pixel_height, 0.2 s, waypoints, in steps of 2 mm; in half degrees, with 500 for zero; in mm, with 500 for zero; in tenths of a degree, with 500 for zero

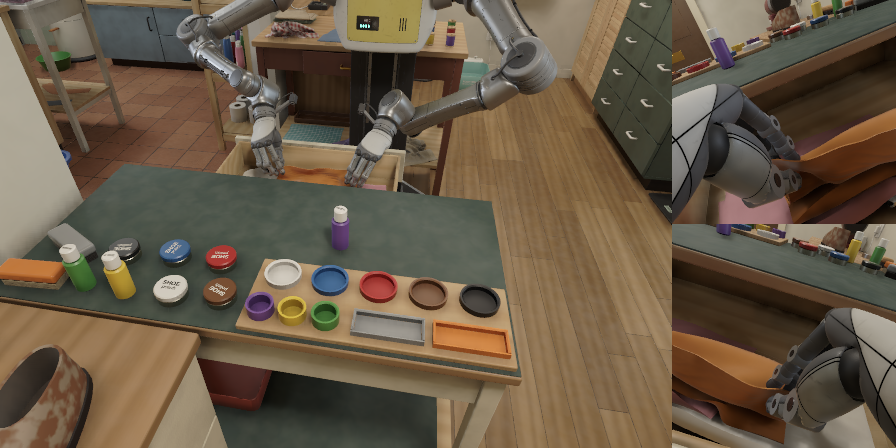R -158 645 1045, 32 91 -27, -25 -19 -95, 4, tips 17 40 134, 25 59 137, 6 61 135, -12 61 131. L 45 639 982, -39 90 -19, 25 30 92, 5, tips 17 -40 134, 25 -61 136, 6 -61 136, -11 -61 131. Base. Camera 1376, 0 63 78, 100 0 0

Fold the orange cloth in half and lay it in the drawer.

R279168366500500500504t500499500i500506499m500501500r500501500 L351178369500500500503t500502500i499499499m501499500r500499500 B500500500
